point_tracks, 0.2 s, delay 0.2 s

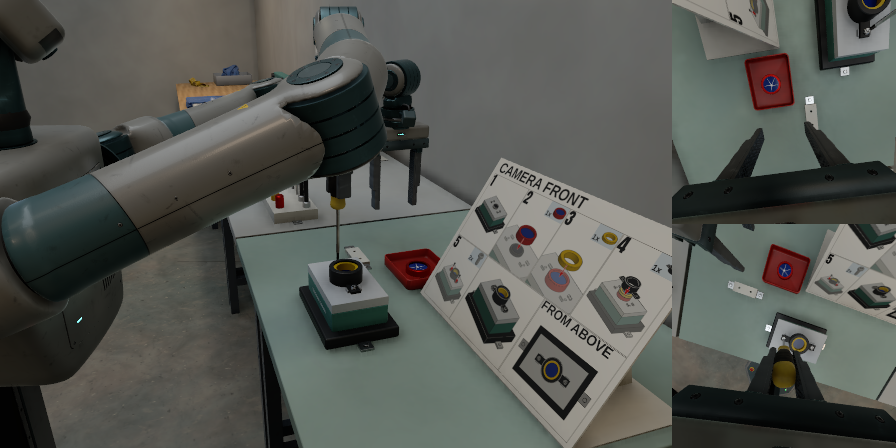R 4 -63 903, 0 93 38, 47 33 -82, 29. L 127 -51 1125, 1 93 37, -96 12 -27, 75. Base. Camera 511, -1 -93 -37
0: (337.3, 118.6, 0.858)
1: (330.9, 183.4, 0.923)
2: (344.1, 191.1, 0.883)
10: (395.0, 145.8, 1.080)
11: (372.8, 202.2, 1.112)
12: (412.9, 197.5, 1.138)
base: (0.000, 0.000, 0.000)

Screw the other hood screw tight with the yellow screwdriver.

0: (337.1, 124.1, 0.862)
1: (330.3, 189.5, 0.921)
2: (344.7, 194.9, 0.892)
10: (395.0, 145.8, 1.079)
11: (372.7, 202.1, 1.112)
12: (412.8, 197.5, 1.137)
